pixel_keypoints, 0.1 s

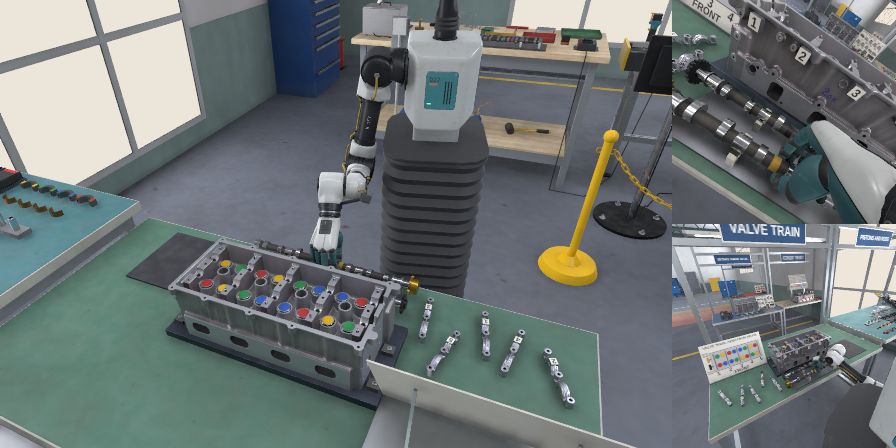R 2 116 1271, 18 83 53, -33 56 -76, 14, tips 17 34 124, 21 59 125, 4 67 125, -12 58 121, -27 61 109. Base. Camera 853, -3 -82 -57

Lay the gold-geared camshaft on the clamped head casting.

R492490484501542480498548488t503531485i499485494m500490497r500498499l500498500 B500500500
